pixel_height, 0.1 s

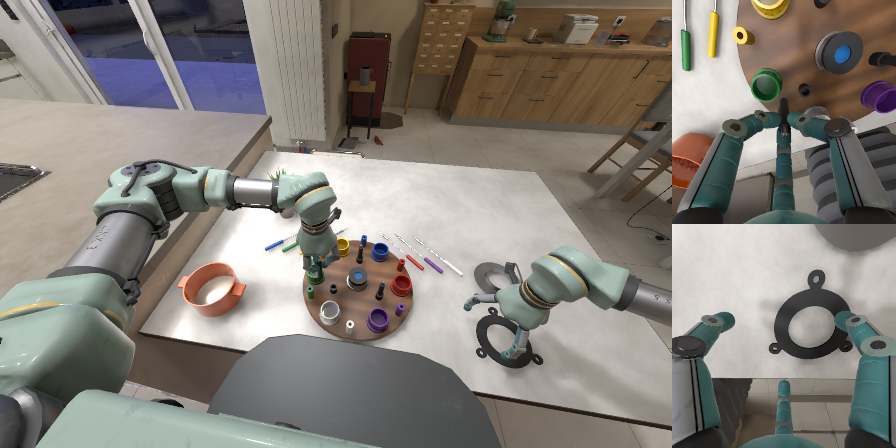R 397 591 215, 0 100 1, 78 1 -62, 122, tips 0 -68 147, 60 35 147, -59 35 147. L -47 526 349, 0 100 0, 100 0 -5, 8, tips 0 13 146, 10 -6 146, -10 -6 146. Base. Camera 667, 0 73 68, 100 0 0

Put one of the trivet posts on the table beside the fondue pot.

R476312097500500500486t500504499i492495499m509494499 L296255141500500500492t500485492i482511488m519511487 B500500500
